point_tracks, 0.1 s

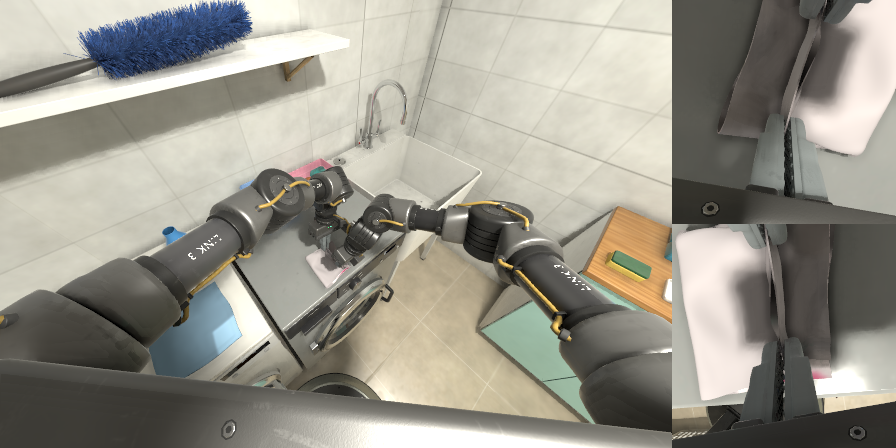R 14 132 769, -32 53 79, 72 -40 56, 4. L -41 81 815, -6 78 63, -75 38 -54, 3. Base. Head 5 50. Camera 1007, 0 -64 -77
0: (352.3, 246.0, 0.675)
1: (336.6, 263.3, 0.763)
2: (341.5, 259.9, 0.776)
10: (324.7, 219.1, 0.740)
11: (321.3, 246.5, 0.809)
12: (326.2, 243.8, 0.822)
base: (0.000, 0.000, 0.000)
head: (0.089, 0.871)

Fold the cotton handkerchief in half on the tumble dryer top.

0: (353.4, 246.4, 0.682)
1: (337.6, 263.5, 0.769)
2: (342.7, 259.9, 0.783)
10: (326.5, 219.5, 0.747)
11: (322.6, 246.7, 0.815)
12: (327.9, 243.7, 0.829)
